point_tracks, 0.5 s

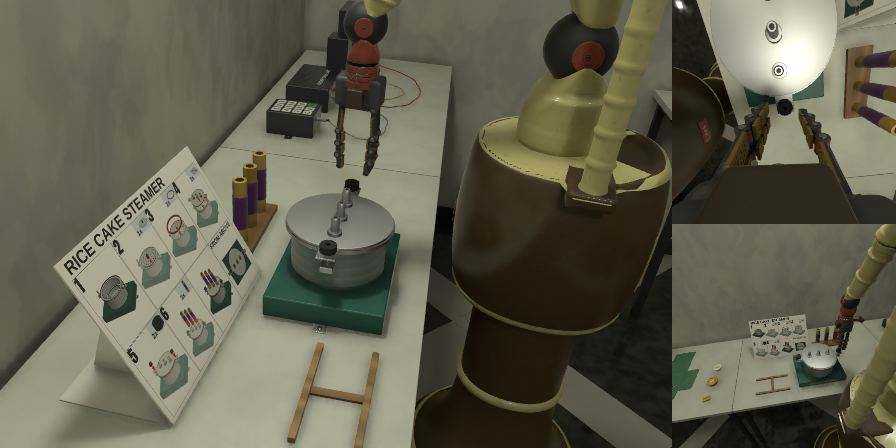R 39 -132 1280, -6 86 51, -95 -20 22, 48. Base. Camera 760, 6 -86 -51
0: (358.2, 103.8, 1.219)
1: (369.5, 162.1, 1.272)
2: (338.1, 156.4, 1.288)
base: (0.000, 0.000, 0.000)

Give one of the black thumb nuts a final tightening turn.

0: (357.4, 116.1, 1.232)
1: (368.4, 173.3, 1.286)
2: (337.4, 167.4, 1.301)
